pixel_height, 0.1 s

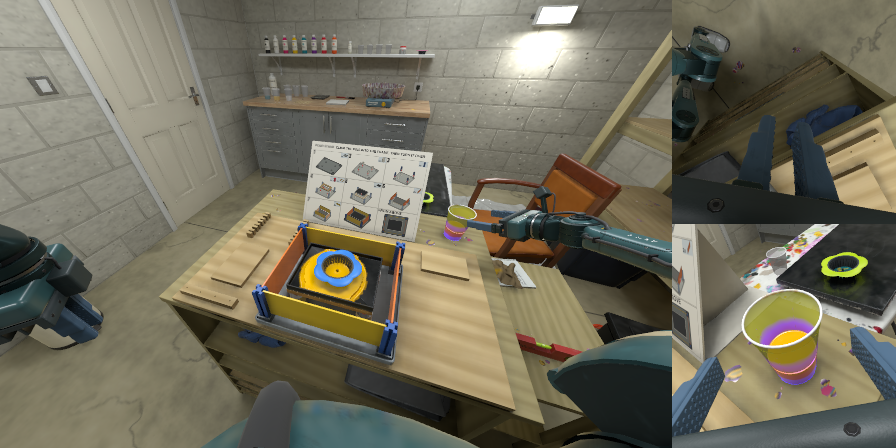R 452 408 548, -42 42 80, 88 0 47, 104. L -377 331 172, 1 100 0, -47 1 88, 16. Base. Head -13 38. Camera 531, 0 62 79, 100 0 0

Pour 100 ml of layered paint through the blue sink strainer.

R493215147500499500500 B500500500
